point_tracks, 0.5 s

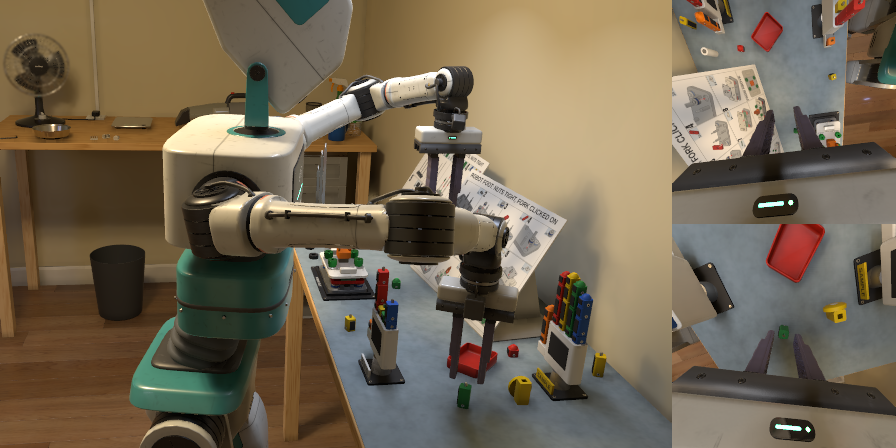R 230 260 1247, -5 94 32, 95 14 -27, 36. L 221 -37 1497, -5 94 32, -98 1 -19, 36. Base. Camera 1553, 5 -95 -32
0: (474.6, 309.3, 1.208)
1: (450.6, 368.2, 1.254)
2: (483.0, 374.7, 1.239)
10: (445.9, 149.3, 1.458)
11: (427.2, 205.3, 1.492)
12: (452.8, 205.2, 1.502)
base: (0.000, 0.000, 0.000)

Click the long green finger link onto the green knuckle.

0: (472.5, 315.4, 1.212)
1: (449.2, 374.1, 1.258)
2: (481.4, 380.5, 1.242)
10: (445.9, 149.4, 1.458)
11: (427.2, 205.4, 1.491)
12: (452.8, 205.3, 1.502)
